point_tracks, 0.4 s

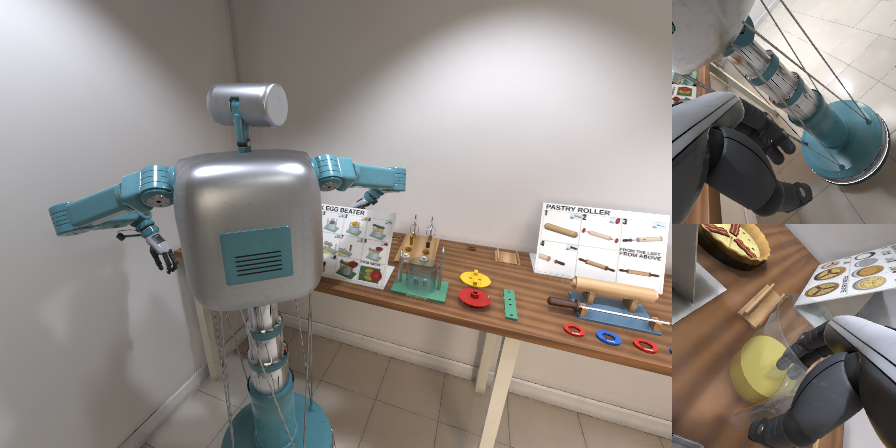R 100 -2 1601, 1 93 38, -92 -14 37, 58, tips 15 10 125, 21 83 126, 4 83 125. L -657 172 1271, 1 92 39, -91 -16 39, 33, tips 15 -23 125, 21 -71 126, 4 -71 125. Base. Camera 1585, -1 -92 -38
0: (356.1, 199.0, 1.555)
1: (363.3, 223.7, 1.586)
2: (348.1, 221.4, 1.615)
3: (0.015, 0.010, 0.125)
4: (0.021, 0.083, 0.126)
5: (0.004, 0.083, 0.125)
10: (157.8, 239.5, 1.224)
11: (159.6, 266.1, 1.281)
12: (169.4, 269.1, 1.260)
13: (0.015, -0.023, 0.125)
14: (0.021, -0.071, 0.126)
15: (0.004, -0.071, 0.125)
base: (0.000, 0.000, 0.000)

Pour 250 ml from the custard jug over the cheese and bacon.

0: (356.1, 198.8, 1.555)
1: (362.7, 223.4, 1.587)
2: (348.7, 221.3, 1.614)
3: (0.015, 0.017, 0.125)
4: (0.021, 0.078, 0.126)
5: (0.004, 0.078, 0.125)
10: (157.7, 239.5, 1.224)
11: (159.6, 266.1, 1.281)
12: (169.3, 269.1, 1.260)
13: (0.015, -0.022, 0.125)
14: (0.021, -0.070, 0.126)
